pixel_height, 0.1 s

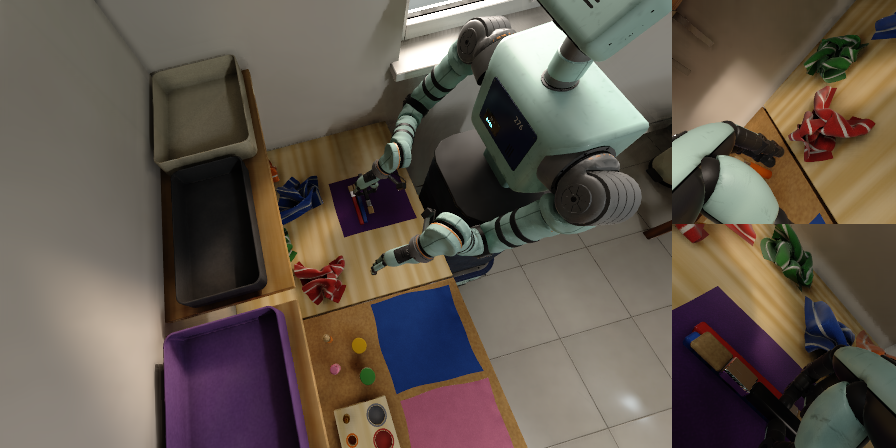R 39 920 510, 0 100 1, -99 0 -17, 4, tips 15 26 90, 16 49 92, 5 38 54. L 95 772 216, 0 100 0, 97 0 26, 81, tips 13 10 103, 18 -89 104, 3 -90 105. Base. Camera 955, -6 92 40, 100 7 0

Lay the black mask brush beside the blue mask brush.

R363198023499491500496t501503500i500496498m500500500 L391263183500500500500 B500500500
